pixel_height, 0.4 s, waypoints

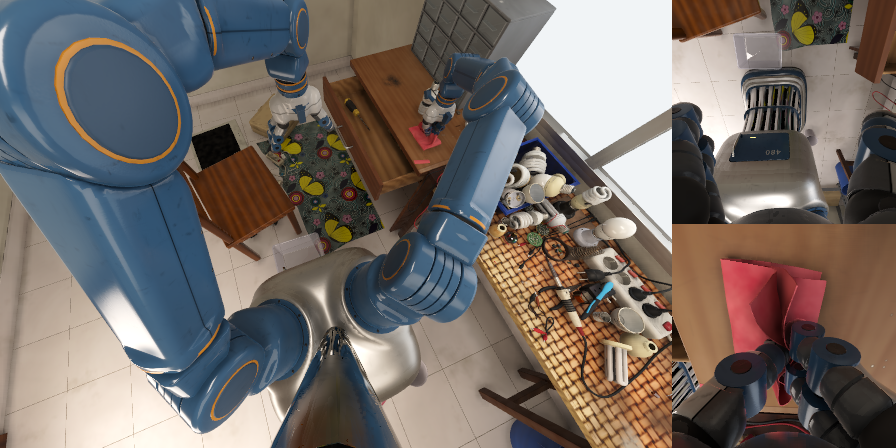R 345 640 617, 0 100 -4, 93 2 37, 0, tips 0 -6 117, 16 9 120, -16 8 120. L -84 425 403, 0 100 0, 93 0 36, 115, tips 0 72 116, 15 -71 117, -15 -71 117. Camera 812, 0 93 36, 100 0 0

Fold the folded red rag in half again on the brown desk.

R430130168500500500501t500510494i499493497m502493497 L300131387
